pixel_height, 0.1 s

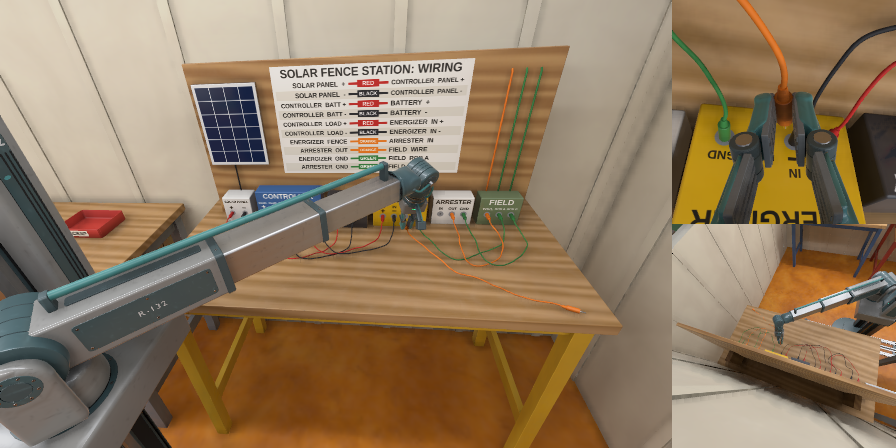R 197 588 888, -5 93 37, -99 0 -12, 11. Base. Camera 673, -3 54 84, 100 5 0

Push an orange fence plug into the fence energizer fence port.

R406219071501519499489
